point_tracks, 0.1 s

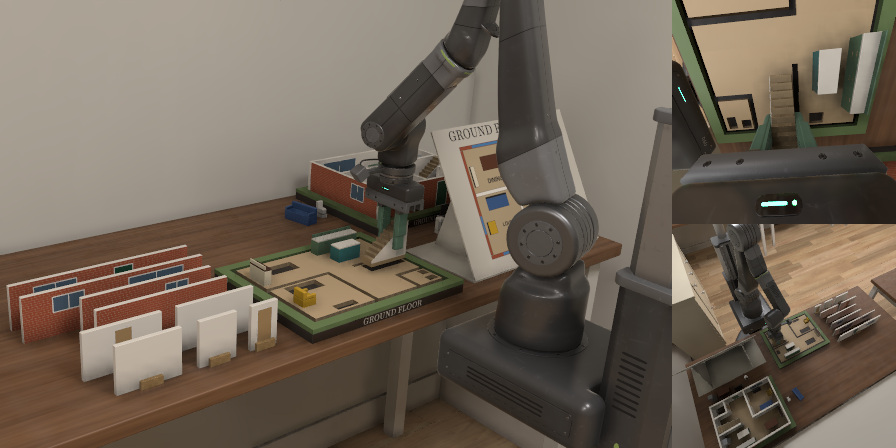R 104 30 1630, -6 94 35, -65 -30 70, 29. Base. Camera 1460, 6 -94 -35
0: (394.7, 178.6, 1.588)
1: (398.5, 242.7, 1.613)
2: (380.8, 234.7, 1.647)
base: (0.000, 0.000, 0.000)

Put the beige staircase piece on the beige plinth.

0: (394.5, 179.2, 1.590)
1: (396.4, 242.4, 1.618)
2: (382.4, 236.0, 1.645)
